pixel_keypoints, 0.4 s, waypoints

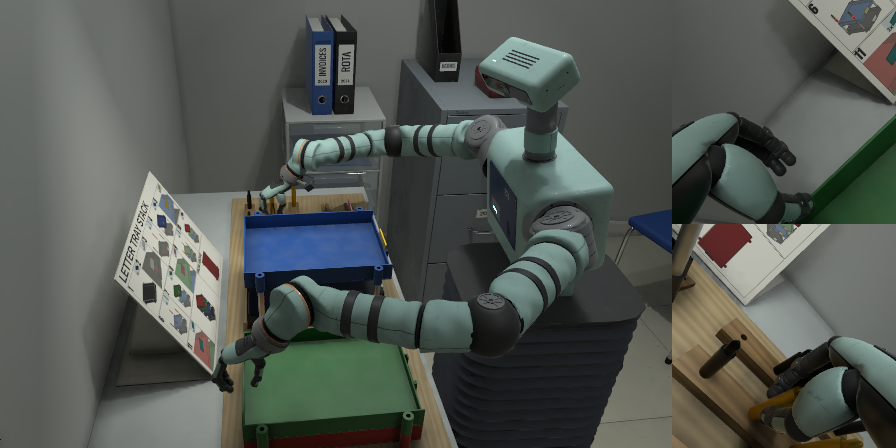R -173 -20 1577, -2 85 53, -99 5 -12, 6, tips 13 29 104, 18 48 106, 4 47 105. L -162 272 987, -3 85 53, 99 -5 12, 28, tips 13 -19 104, 18 -60 105, 4 -59 105. Base. Camera 888, 3 -85 -53

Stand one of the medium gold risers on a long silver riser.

R433378458438440459432441460t500507498i500495498m500498499 L401656500422733500391736500t500500500i500500499m500500500 B500500500
